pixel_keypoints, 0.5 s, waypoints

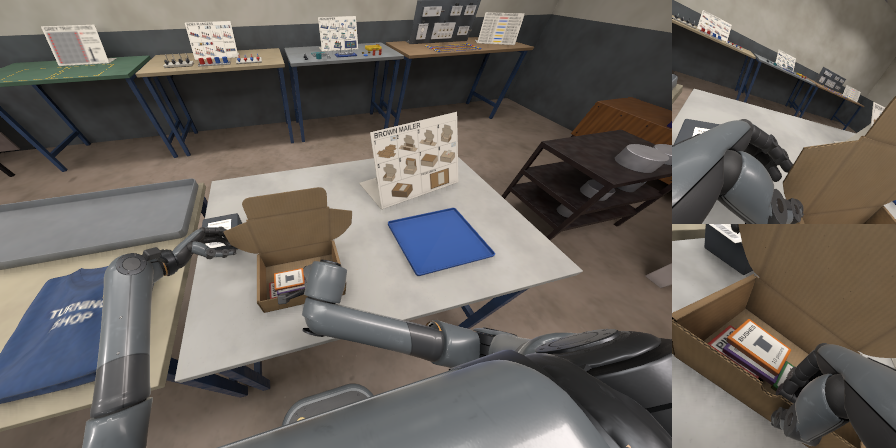R -63 197 636, -2 77 63, -23 -62 75, 0, tips 16 38 123, 24 52 123, 6 52 124, -13 52 121. L -297 58 634, 86 16 48, 22 73 -64, 31, tips 17 -23 124, 26 -71 125, 6 -70 125, -15 -70 121. Base. Head -14 49. Camera 1460, 0 -66 -75

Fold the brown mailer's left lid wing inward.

R474560499476606499475597499t506535481i499483491m500488493r500494497 L345521500394542495396517504t500500500i500501500m500500500r500500500 B500500500 E500500
